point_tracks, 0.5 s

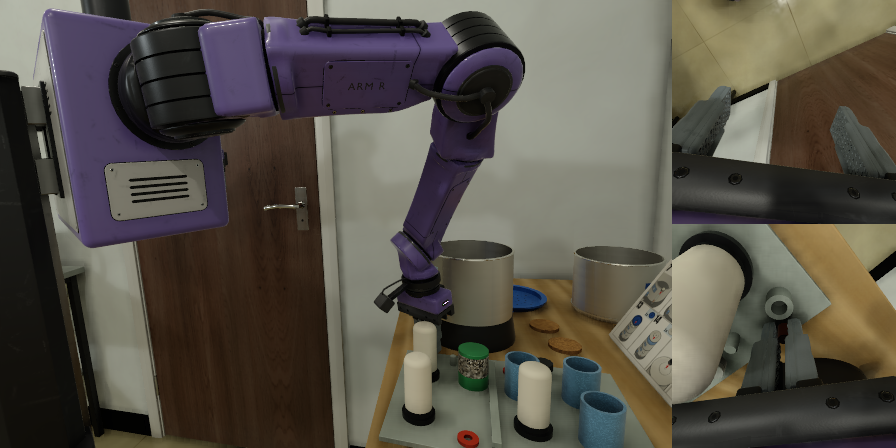R 182 235 741, 19 94 28, -63 -10 77, 10. L -339 -80 1057, 5 98 17, -63 -10 77, 94. Base. Camera 398, -6 -98 -17
0: (421.6, 289.0, 0.707)
1: (435.7, 347.3, 0.729)
2: (423.0, 341.9, 0.752)
10: (207.3, 149.6, 1.037)
11: (204.5, 193.0, 1.101)
12: (220.5, 194.7, 1.013)
base: (0.000, 0.000, 0.000)

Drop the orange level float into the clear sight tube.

0: (421.2, 241.4, 0.692)
1: (435.4, 302.2, 0.715)
2: (423.0, 298.3, 0.737)
